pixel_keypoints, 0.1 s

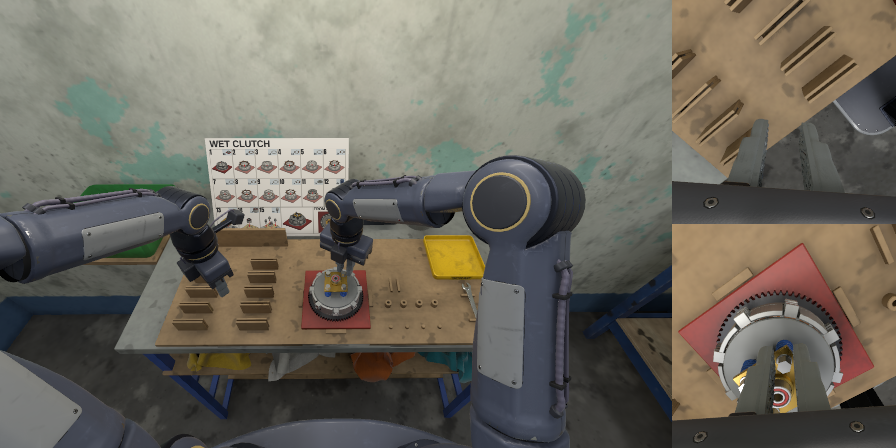R 23 110 742, 0 69 72, 88 34 -33, 14. L -252 133 649, 0 70 72, 71 51 -49, 24. Base. Camera 723, 0 -70 -72

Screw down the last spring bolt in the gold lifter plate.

R508517501500565493513565509 L365538500388600500378582500 B500500500
